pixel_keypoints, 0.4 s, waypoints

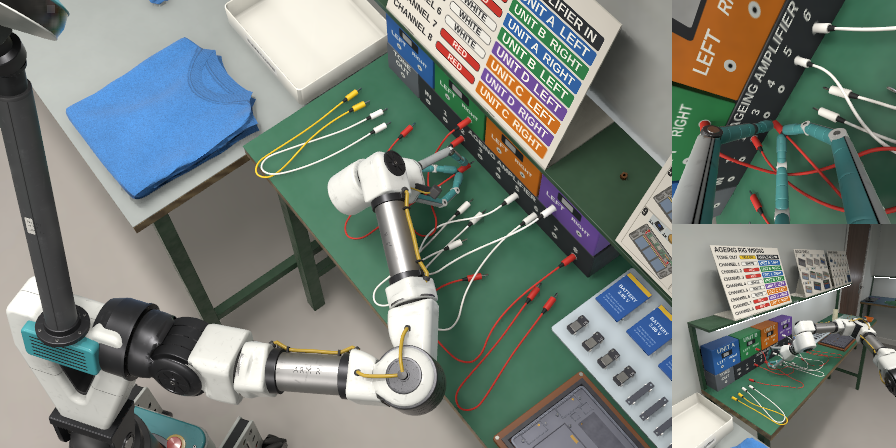R 230 -98 2059, 68 -13 73, -46 70 55, 13, tips 0 -25 199, 7 0 197, -7 0 197. Base. Camera 1829, -9 -46 -89

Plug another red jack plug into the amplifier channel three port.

R580430500624409499614431501i484499494m516499494 B500500500
